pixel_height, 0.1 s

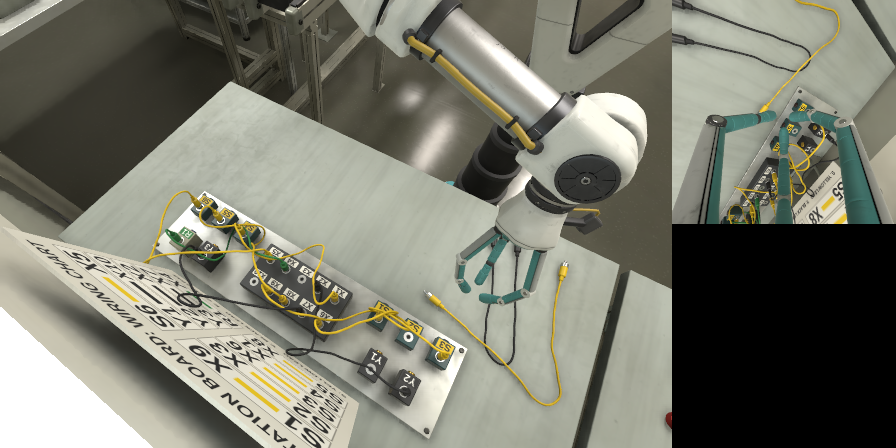R 230 548 156, -14 95 -29, -50 -33 -80, 21, tips 0 -20 199, 13 8 199, -14 8 199. Base. Camera 688, -2 89 46, 100 2 0

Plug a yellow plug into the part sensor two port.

R460289113511508492515t500495500i508504501m493504501 B500500500
